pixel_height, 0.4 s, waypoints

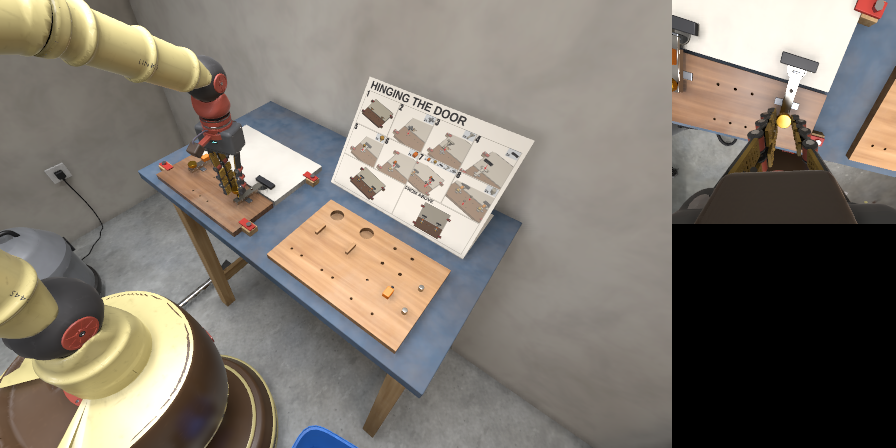R -245 580 627, 0 100 0, 94 0 -35, 22. Base. Camera 642, 2 76 65, 100 -2 0

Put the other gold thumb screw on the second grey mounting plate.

R234186058500500500478
